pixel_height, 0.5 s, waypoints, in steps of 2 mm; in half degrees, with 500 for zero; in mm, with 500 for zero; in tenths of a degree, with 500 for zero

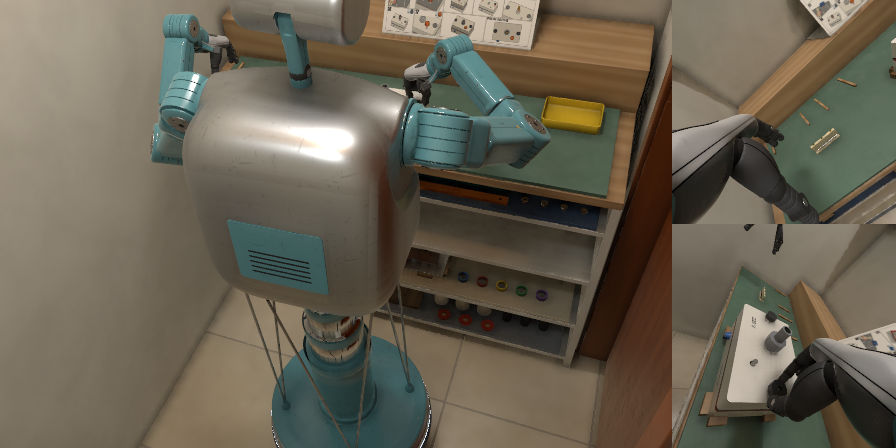R 101 1051 1333, -2 100 0, -60 -1 80, 11, tips 16 30 124, 15 67 125, 6 45 63. L -402 992 1455, 0 100 0, -32 0 -95, 96, tips 15 12 123, 21 -106 124, 4 -106 125. Base. Camera 1984, -8 74 66, 99 10 0

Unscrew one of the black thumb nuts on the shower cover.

R416101467500438500489t501510497i501492498m500500500 L224071496
